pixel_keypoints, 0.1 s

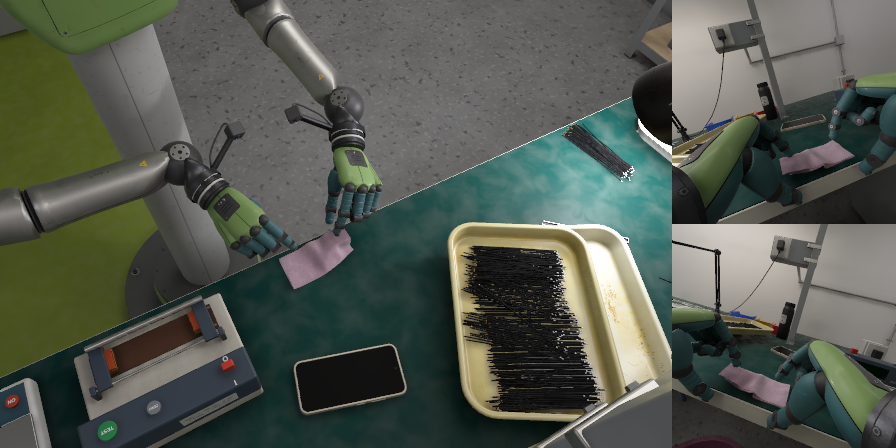R -83 36 850, 63 57 53, 40 34 -85, 37, tips 8 -3 124, 21 54 125, 6 45 63, -10 43 56, -22 42 51. L 5 4 878, -20 94 27, -40 -33 85, 37, tips 10 3 124, 21 -55 126, 6 -43 74, -10 -40 66, -21 -39 59. Camera 783, 2 -53 -85

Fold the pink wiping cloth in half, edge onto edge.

R399480519447535510455550514t500500500i500500500m500500500r500499500l500500500 L516413517497506509510520513t500499500i500500500m500500500r500500500l500500500
